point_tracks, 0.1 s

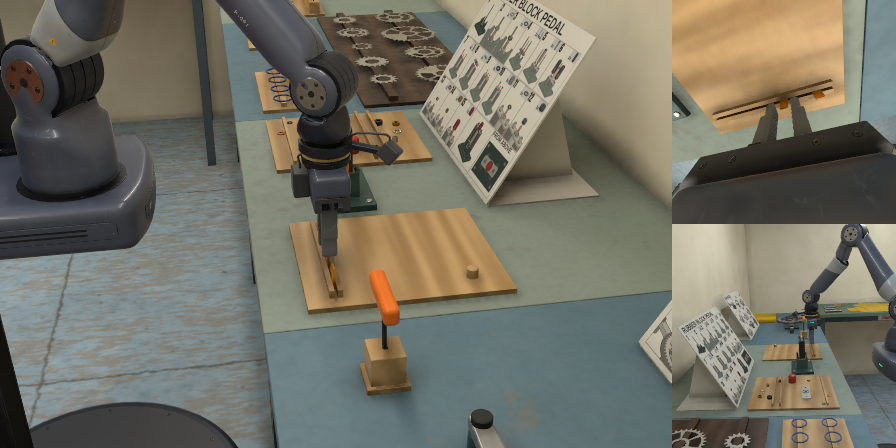R -11 24 1130, 1 88 48, 15 47 -87, 22. Base. Camera 1456, -2 -88 -47
0: (324.9, 160.1, 1.073)
1: (324.5, 233.4, 1.148)
2: (328.9, 248.2, 1.112)
base: (0.000, 0.000, 0.000)

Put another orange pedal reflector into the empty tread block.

0: (326.0, 164.7, 1.077)
1: (325.7, 237.5, 1.152)
2: (330.2, 252.4, 1.115)
